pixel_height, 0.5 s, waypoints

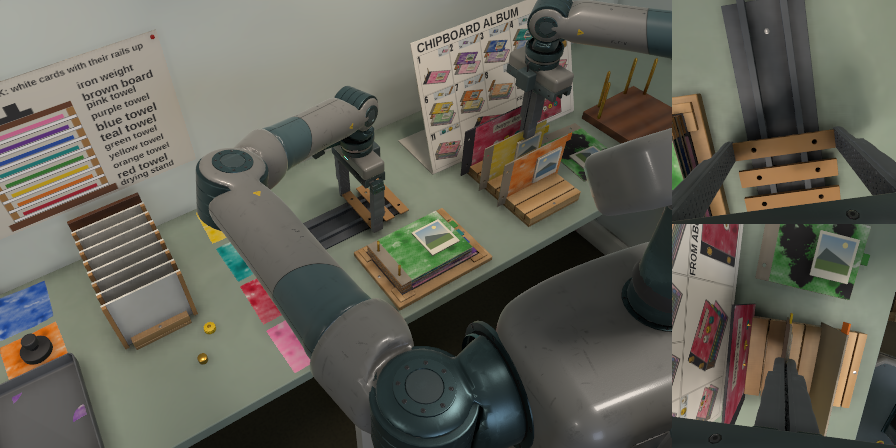R 347 844 1028, -1 100 0, 51 0 -86, 1. L -13 943 923, 0 100 0, -51 0 86, 119. Camera 966, -5 73 68, 100 7 0

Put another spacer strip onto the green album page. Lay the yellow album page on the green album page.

R528093222500500500499 L365191097500500500494
